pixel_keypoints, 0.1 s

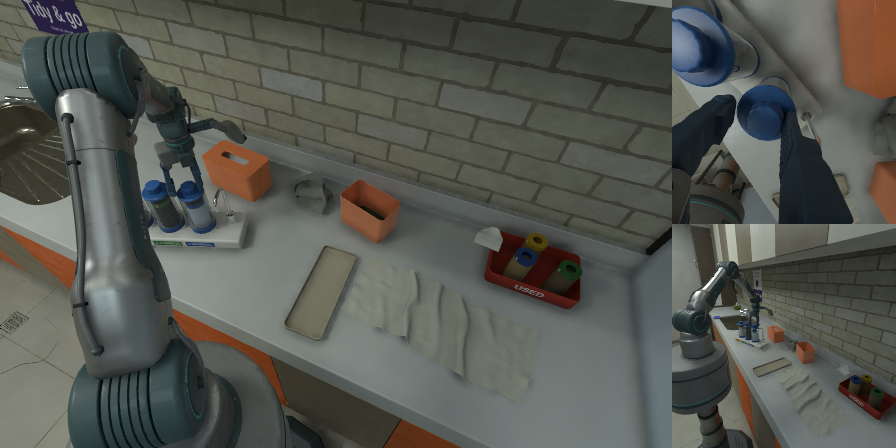R -393 -111 1004, 0 65 76, 88 -35 30, 56. Base. Camera 901, 1 -65 -76

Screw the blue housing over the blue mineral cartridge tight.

R349388501 B500500500
